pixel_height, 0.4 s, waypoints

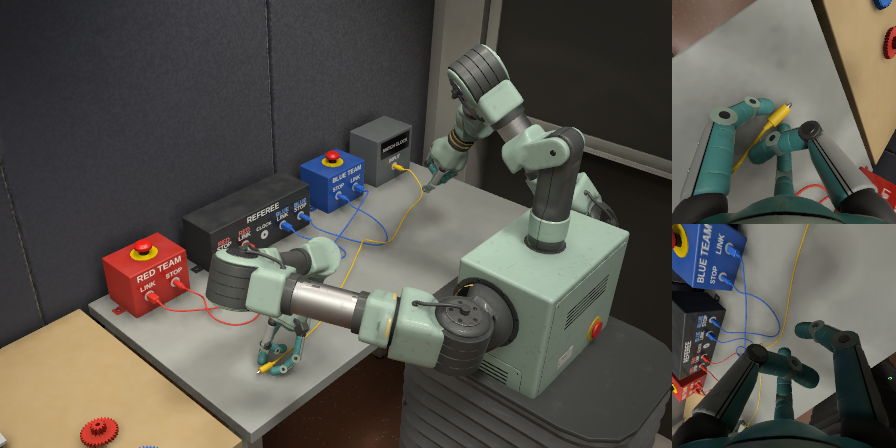R 236 857 1591, -36 87 34, 63 50 -59, 33, tips 0 28 102, 20 11 146, -19 12 147. L -136 1007 1091, -44 80 -41, -58 -60 -54, 33, tips 0 -29 102, 20 -11 146, -20 -11 146. Base. Camera 1027, 0 53 85, 100 -1 0

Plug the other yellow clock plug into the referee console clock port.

R428180170500500500499t500500500i499499499m500500500 L264362020500500500496t500500500i493501501m506502501 B500500500
